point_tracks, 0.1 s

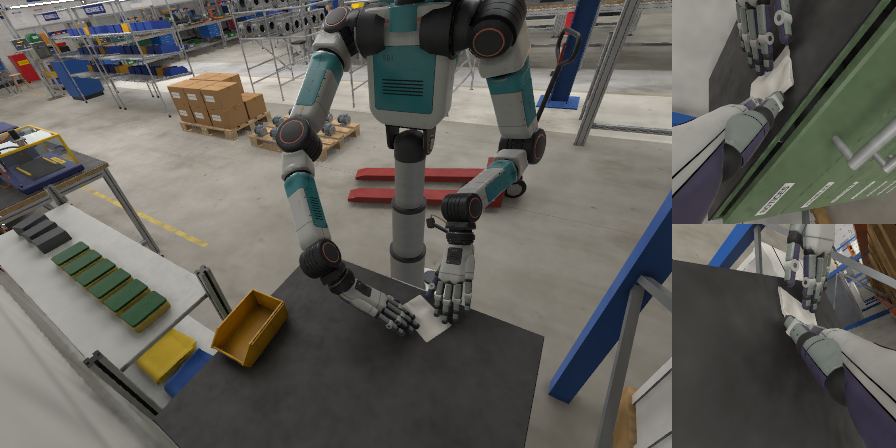R 89 246 767, 10 90 42, 97 1 -25, 26, tips 56 104 74, 27 140 92, 4 150 97, -17 141 93, -39 121 81. L 307 176 804, 39 78 49, 54 -62 56, 30, tips 55 -104 74, 25 -144 87, 4 -153 93, -18 -142 93, -39 -121 80. Camera 1643, -12 -78 -62
0: (369.2, 283.6, 0.717)
1: (362.3, 323.3, 0.773)
2: (381.3, 325.1, 0.762)
3: (0.056, 0.104, 0.074)
4: (0.027, 0.140, 0.092)
5: (0.004, 0.150, 0.097)
6: (-0.017, 0.141, 0.093)
7: (-0.039, 0.121, 0.081)
10: (445.7, 257.8, 0.745)
11: (458.9, 284.8, 0.818)
12: (452.6, 299.4, 0.790)
13: (0.055, -0.104, 0.074)
14: (0.025, -0.144, 0.087)
15: (0.004, -0.153, 0.093)
16: (-0.018, -0.142, 0.093)
17: (-0.039, -0.121, 0.080)

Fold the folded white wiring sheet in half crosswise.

0: (370.2, 285.3, 0.720)
1: (362.7, 324.6, 0.776)
2: (380.1, 326.5, 0.766)
3: (0.056, 0.104, 0.075)
4: (0.028, 0.134, 0.099)
5: (0.005, 0.150, 0.097)
6: (-0.018, 0.141, 0.093)
7: (-0.039, 0.120, 0.081)
10: (445.0, 261.1, 0.751)
11: (458.3, 287.7, 0.822)
12: (453.9, 298.0, 0.805)
13: (0.056, -0.104, 0.074)
14: (0.032, -0.133, 0.100)
15: (0.008, -0.143, 0.105)
16: (-0.017, -0.141, 0.092)
